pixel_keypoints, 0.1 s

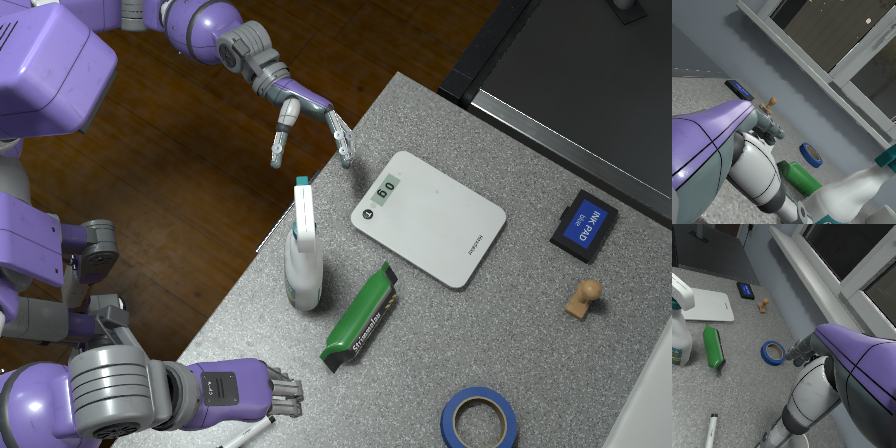R -110 196 950, -5 39 92, 98 -16 12, 96, tips 15 -12 123, 21 106 124, 4 106 125, -13 107 122. L -39 -101 1312, 3 98 -19, -100 2 -1, 93, tips 15 7 124, 21 -101 126, 4 -101 125, -13 -102 121. Camera 1591, 5 -39 -92

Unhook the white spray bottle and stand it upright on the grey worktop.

done
